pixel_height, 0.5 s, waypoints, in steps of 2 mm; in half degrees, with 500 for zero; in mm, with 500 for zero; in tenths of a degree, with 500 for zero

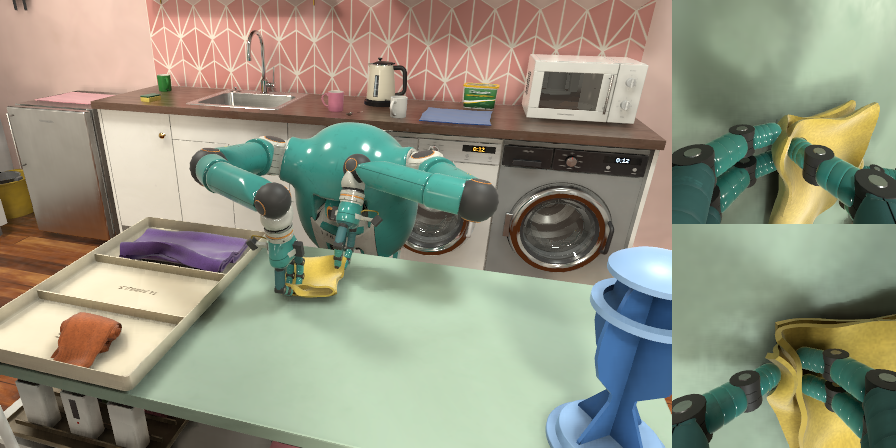R -97 585 952, 10 98 19, 27 -21 94, 11, tips 0 -11 141, 12 16 144, -12 18 145. L 13 570 1047, -19 87 -46, -23 -49 -84, 3, tips 0 10 144, 12 -10 145, -12 -9 145. Base. Camera 1408, 0 41 91, 100 -1 0

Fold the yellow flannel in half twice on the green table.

R289288410500500500505t500495503i500500502m500498501 L338262419500500500497t500478488i500515493m500516492 B500500500
